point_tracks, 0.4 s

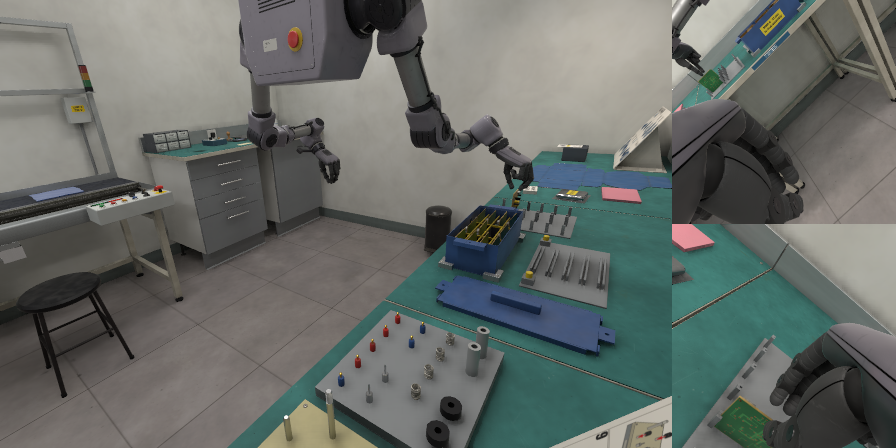R 616 -131 1139, 10 94 34, 81 12 -57, 13, tips 15 33 124, 22 61 125, 5 61 125, -11 40 66, -27 37 59. L -26 -194 1488, 16 93 33, -68 -14 72, 8, tips 15 -35 124, 21 -58 125, 5 -58 125, -11 -40 66, -27 -38 59. Base. Camera 427, -6 -93 -36
0: (518.7, 149.1, 1.099)
1: (510.4, 184.4, 1.149)
2: (521.3, 184.9, 1.130)
3: (0.015, 0.033, 0.124)
4: (0.022, 0.061, 0.125)
5: (0.005, 0.061, 0.125)
6: (-0.011, 0.040, 0.066)
7: (-0.027, 0.037, 0.059)
10: (324.6, 152.4, 1.449)
11: (327.1, 179.2, 1.499)
12: (331.3, 179.5, 1.478)
13: (0.015, -0.035, 0.124)
14: (0.021, -0.058, 0.125)
15: (0.005, -0.058, 0.125)
16: (-0.011, -0.040, 0.066)
17: (-0.027, -0.038, 0.059)
base: (0.000, 0.000, 0.000)

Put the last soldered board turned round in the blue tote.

0: (518.4, 152.2, 1.101)
1: (510.2, 187.4, 1.151)
2: (521.0, 187.9, 1.132)
6: (-0.012, 0.041, 0.065)
7: (-0.027, 0.038, 0.059)
13: (0.015, -0.036, 0.124)
14: (0.021, -0.059, 0.125)
17: (-0.028, -0.038, 0.059)
